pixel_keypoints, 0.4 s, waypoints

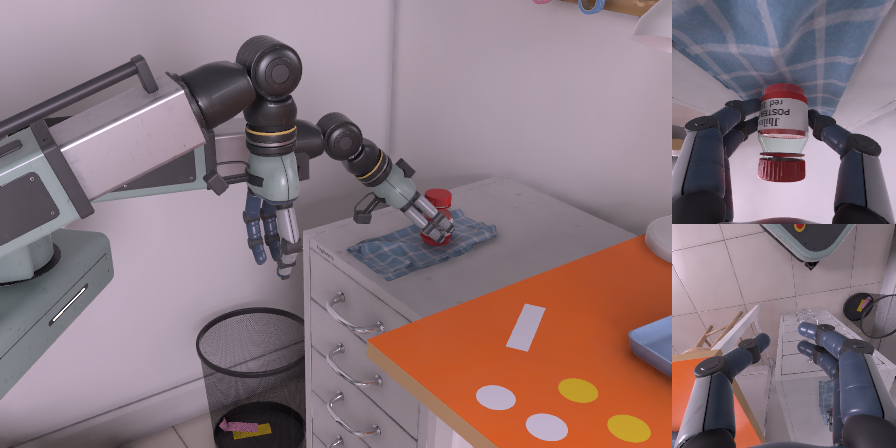R -76 43 989, 0 90 43, -46 -38 80, 30, tips 0 -24 145, 12 23 146, -12 23 147. L 166 -1 1321, 66 54 51, -32 -41 85, 44, tips 0 31 145, 12 -31 146, -12 -30 146. Camera 1271, 0 -90 -44

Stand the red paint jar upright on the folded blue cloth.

R436418500448563498431537502t500501500i500500500m500500500 L552439501591490496603508505t500500501i500501500m500501500
